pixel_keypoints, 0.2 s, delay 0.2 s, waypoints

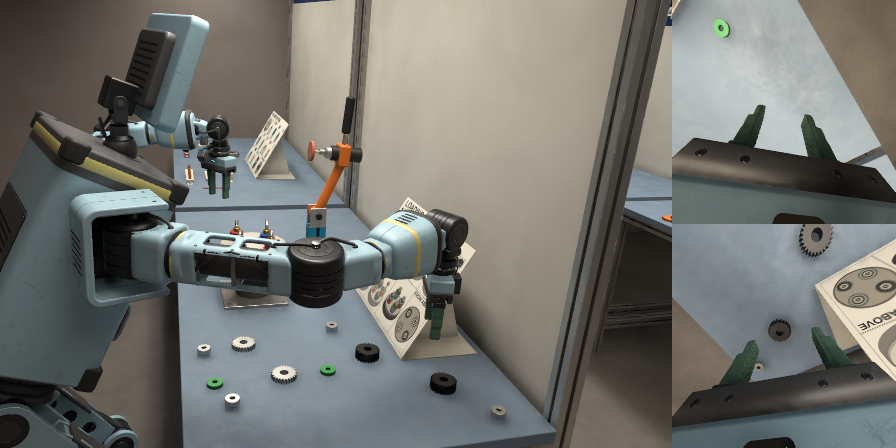R 201 207 1223, -6 95 32, 3 -32 95, 75. L -371 -99 1862, -6 94 32, -79 -24 56, 52. Base. Camera 719, 6 -95 -32

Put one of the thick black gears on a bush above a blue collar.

R616612500614708499607673500 L383397500375448500391456500 B500500500
